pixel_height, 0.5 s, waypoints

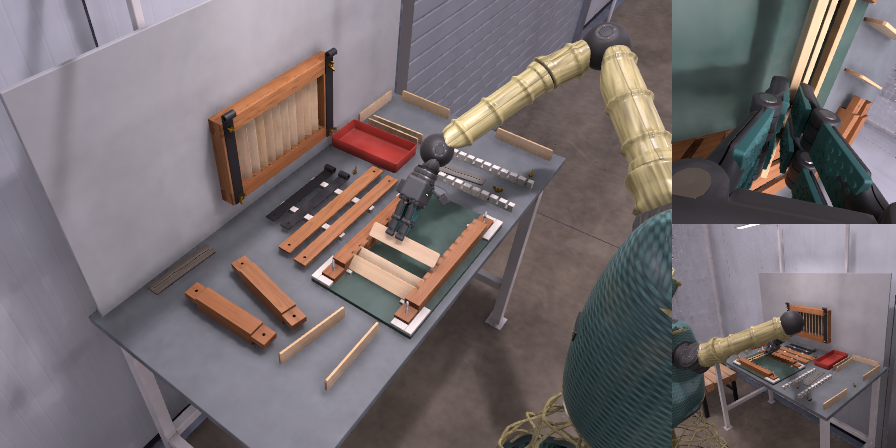R 156 1055 1080, -43 71 -56, -44 -70 -56, 5. Base. Camera 1127, 0 69 72, 100 0 0

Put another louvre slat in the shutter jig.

R394237058501500501495 B500500500
